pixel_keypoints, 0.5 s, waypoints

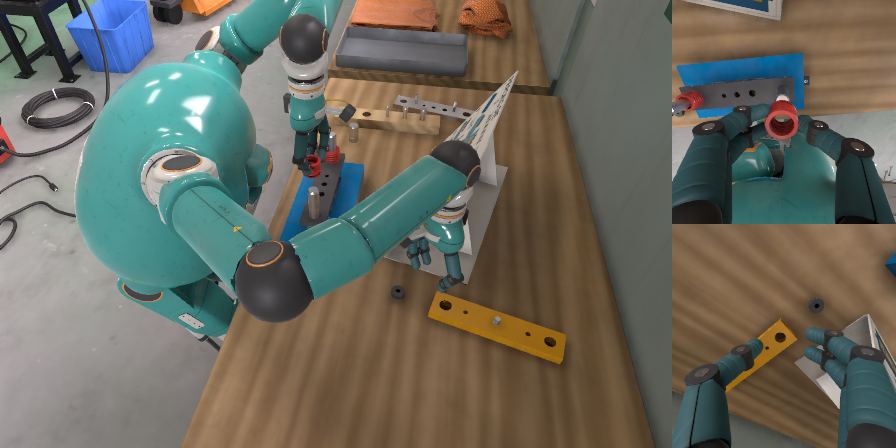R 168 84 829, 2 71 71, -46 -63 63, 45, tips 0 -32 146, 12 31 147, -12 30 147. L -47 -117 891, 1 71 71, -33 67 -67, 27, tips 0 22 145, 12 -23 146, -12 -23 146. Base. Camera 784, -1 -70 -71

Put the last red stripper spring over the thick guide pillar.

R604498500607591498583550502t500500500i500501500m500500500 L472365549474448551480433539t500489496i500509497m500509497 B500500500
